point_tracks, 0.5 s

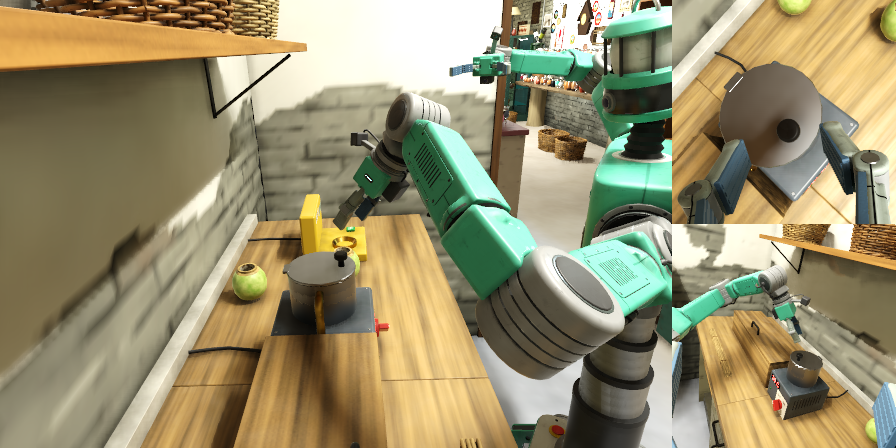R 360 -386 1074, -50 42 -76, -86 -13 49, 116. L 29 -12 776, -43 65 62, 64 -27 72, 52. Base. Camera 1476, -6 -92 -38
0: (487.9, 63.4, 1.165)
1: (505.9, 68.8, 1.041)
2: (450.6, 71.1, 1.107)
10: (383.9, 168.2, 0.701)
11: (362.4, 211.4, 0.802)
12: (338.2, 221.5, 0.750)
base: (0.000, 0.000, 0.000)

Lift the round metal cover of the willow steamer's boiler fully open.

10: (366.7, 175.1, 0.724)
11: (359.3, 223.6, 0.818)
12: (336.9, 237.0, 0.765)
